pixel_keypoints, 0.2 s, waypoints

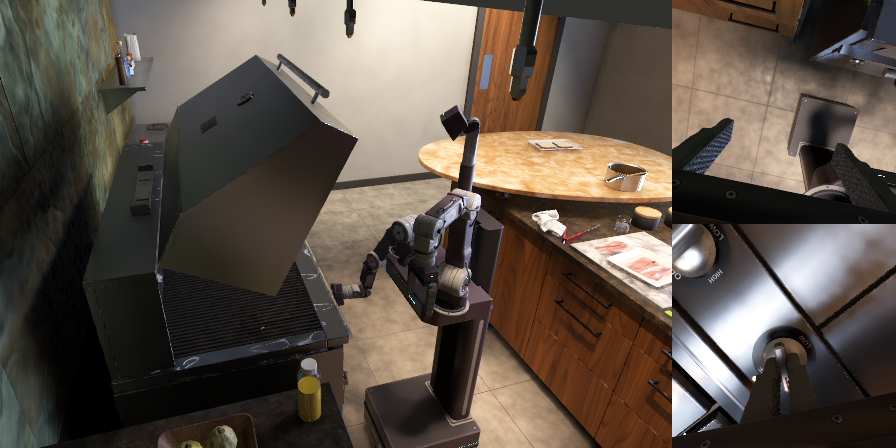R -108 367 2306, -96 13 -26, 12 99 6, 11. L 259 239 1451, -1 88 47, -29 -45 84, 110. Camera 2082, 1 -88 -47

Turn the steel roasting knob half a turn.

R500603500477607499478612500 L585565500
